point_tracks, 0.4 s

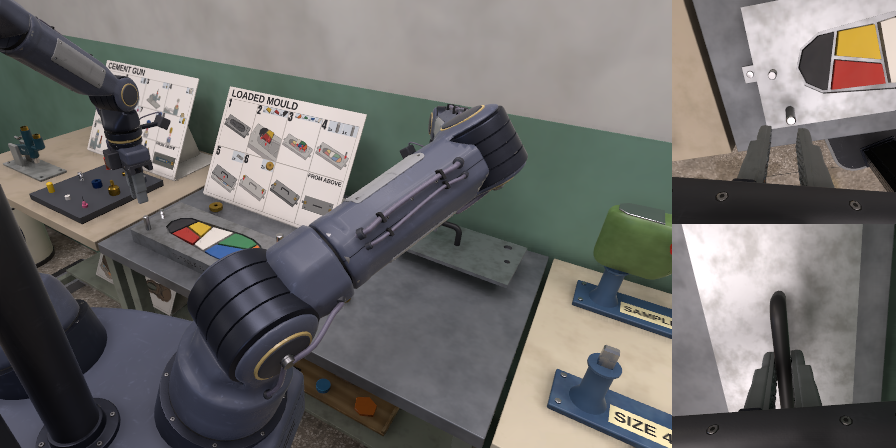R 218 -2 969, -1 85 53, 56 -44 70, 13. L -434 -64 973, -2 85 53, 69 39 -61, 23. Base. Camera 1391, 1 -85 -53
0: (441.9, 172.5, 0.905)
1: (431.3, 225.4, 0.957)
2: (437.3, 218.9, 0.980)
10: (125.4, 142.4, 0.909)
11: (142.3, 197.3, 0.960)
12: (134.2, 190.4, 0.986)
base: (0.000, 0.000, 0.000)

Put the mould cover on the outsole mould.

0: (427.3, 173.2, 0.856)
1: (417.7, 227.4, 0.913)
2: (422.3, 223.4, 0.926)
10: (117.4, 115.3, 0.890)
11: (138.8, 171.3, 0.947)
12: (123.1, 168.0, 0.960)
